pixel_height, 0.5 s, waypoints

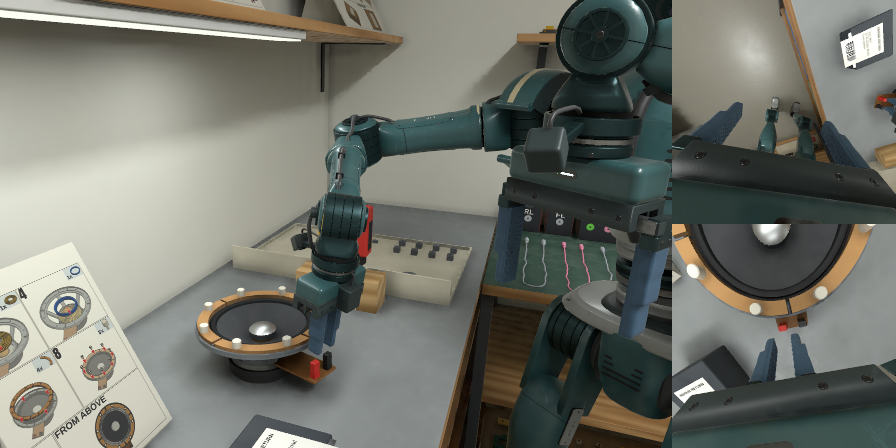R -13 413 707, -12 99 9, 61 0 79, 21. L 201 188 412, 0 100 0, -55 0 83, 110. Base. Camera 524, 1 30 95, 100 -2 0

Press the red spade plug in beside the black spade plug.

R332330131500500500553 B500500500
